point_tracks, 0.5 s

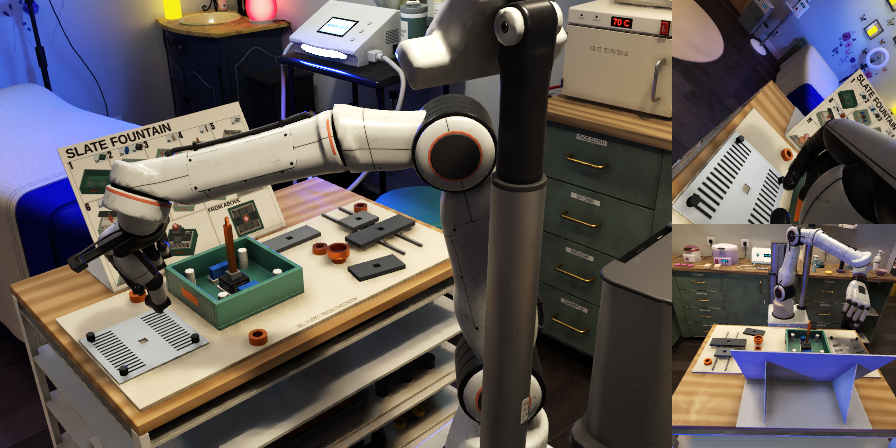R -305 123 1221, 21 79 58, -63 -35 69, 12, tips 24 43 154, 25 91 156, 8 61 105, -14 57 94, -30 55 85. Base. Camera 740, -5 -90 -43
0: (120.9, 241.7, 1.151)
1: (153.0, 302.5, 1.210)
2: (144.0, 294.2, 1.232)
3: (0.024, 0.043, 0.154)
4: (0.025, 0.091, 0.156)
5: (0.008, 0.061, 0.105)
6: (-0.014, 0.057, 0.094)
7: (-0.030, 0.055, 0.085)
base: (0.000, 0.000, 0.000)

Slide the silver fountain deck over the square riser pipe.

0: (108.1, 263.2, 1.139)
1: (132.7, 330.4, 1.185)
2: (130.9, 319.6, 1.212)
3: (0.024, 0.042, 0.155)
4: (0.024, 0.091, 0.156)
5: (0.008, 0.062, 0.105)
6: (-0.014, 0.058, 0.094)
